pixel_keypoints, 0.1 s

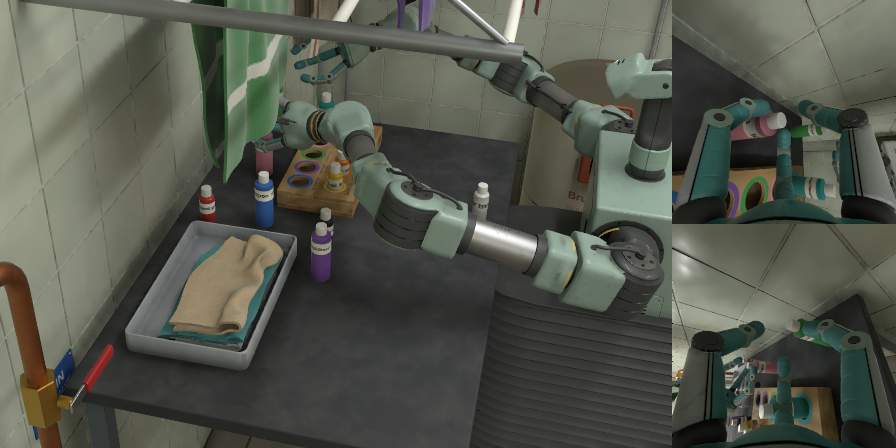R -74 -346 2032, -93 35 -4, 26 75 61, 51, tips 0 -34 147, 29 16 147, -29 17 146. L -141 -197 1862, -71 -9 70, -23 -90 -36, 38, tips 0 27 146, 23 -14 146, -23 -14 146. Base. Camera 1027, 3 -82 -57

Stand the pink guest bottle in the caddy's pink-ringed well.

R516232500460237499469283501t500500500i499500500m501499501 L470353500424333501431368499t500497500i497502500m504502500 B500500500
